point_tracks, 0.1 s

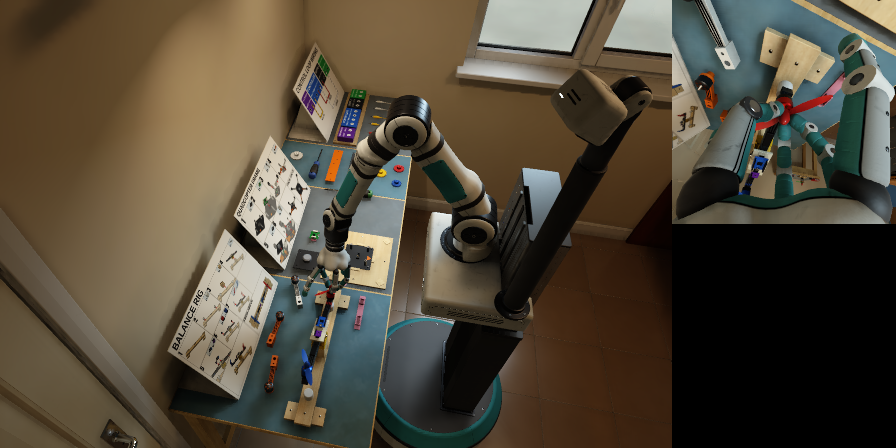R -15 201 1490, -8 87 49, 72 39 -58, 14, tips 0 -14 146, 89 -29 145, 8 13 146, -9 13 147, -89 -29 145. Base. Camera 1378, 1 -65 -76
0: (333.1, 254.2, 1.431)
1: (326.6, 282.7, 1.500)
2: (334.1, 287.6, 1.481)
3: (0.000, -0.014, 0.146)
4: (0.089, -0.029, 0.145)
5: (0.008, 0.013, 0.146)
6: (-0.009, 0.013, 0.147)
7: (-0.089, -0.029, 0.145)
base: (0.000, 0.000, 0.000)

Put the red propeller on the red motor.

0: (333.0, 254.5, 1.432)
1: (324.8, 281.9, 1.506)
2: (335.6, 289.0, 1.477)
3: (0.000, -0.023, 0.146)
4: (0.101, -0.033, 0.138)
5: (0.015, 0.021, 0.146)
6: (-0.015, 0.020, 0.146)
7: (-0.100, -0.032, 0.139)
